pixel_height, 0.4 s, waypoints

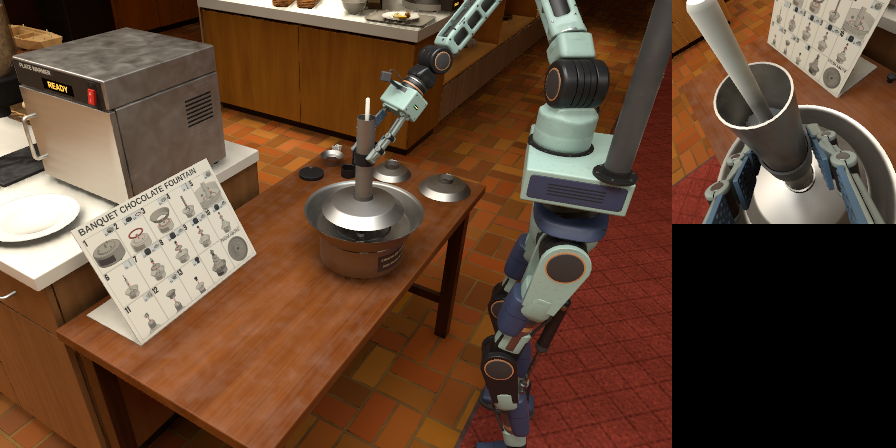R 84 591 1254, -59 71 -38, -54 0 84, 52. Base. Camera 923, 1 54 84, 100 -1 0

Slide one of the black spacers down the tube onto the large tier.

R366153321500500500486
